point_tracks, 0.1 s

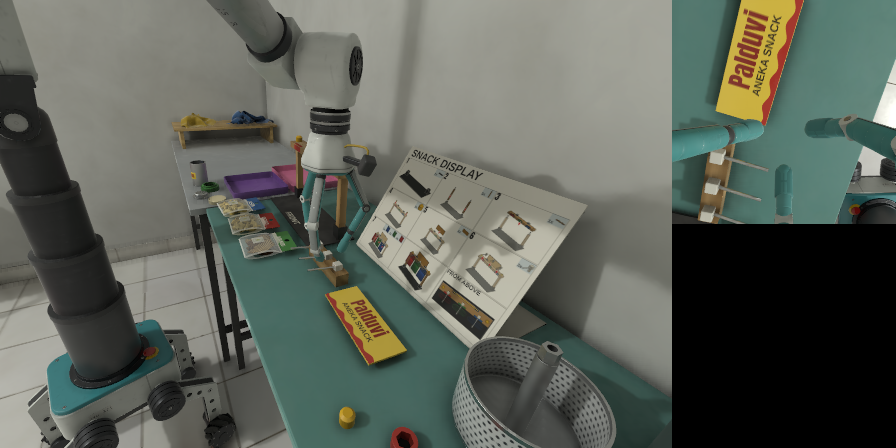R -17 43 556, -4 89 45, -98 5 -19, 39, tips 0 -26 199, 23 13 199, -22 13 200. Base. Camera 441, 4 -89 -45
0: (327.2, 182.9, 0.502)
1: (341.4, 245.8, 0.562)
2: (308.7, 248.0, 0.551)
3: (0.000, -0.026, 0.199)
4: (0.023, 0.013, 0.199)
5: (-0.022, 0.013, 0.200)
base: (0.000, 0.000, 0.000)

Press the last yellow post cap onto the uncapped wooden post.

0: (333.8, 212.8, 0.455)
1: (348.6, 278.5, 0.514)
2: (312.7, 280.8, 0.504)
3: (0.000, -0.025, 0.199)
4: (0.022, 0.013, 0.199)
